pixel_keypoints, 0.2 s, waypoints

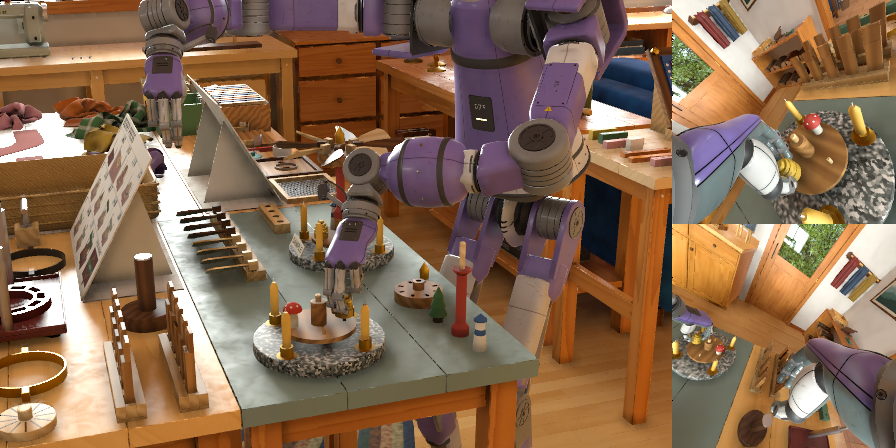R -275 -148 1608, 2 95 32, 5 32 -95, 27, tips 15 26 125, 23 68 125, 6 68 125, -10 40 66. L 13 130 1558, 5 95 29, 33 -29 90, 23, tips 15 -27 124, 24 -64 125, 7 -65 126, -11 -43 56. Base. Camera 701, -2 -95 -32

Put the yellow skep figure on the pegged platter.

R334264500340364501337374498t500500500i500501500m500500500r500500499 L504515500510613496503622505t500491498i498505499m499505498r500500500 B500500500
